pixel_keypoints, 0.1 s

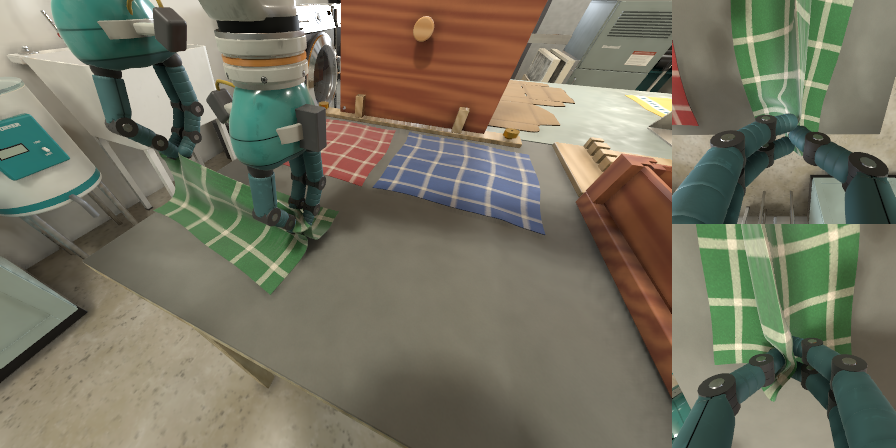R -51 -6 275, 0 71 71, 49 -61 62, 0, tips 0 -6 146, 12 6 148, -12 5 147. L -206 -105 295, 0 71 71, -46 63 -63, 0, tips 0 13 143, 12 3 145, -12 3 144. Base. Head 25 45. Camera 229, 0 -71 -71

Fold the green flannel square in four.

R440308444453484461464470463t500526484i500478488m500479489 L274176468t500482492i500514492m500514492 B500500500
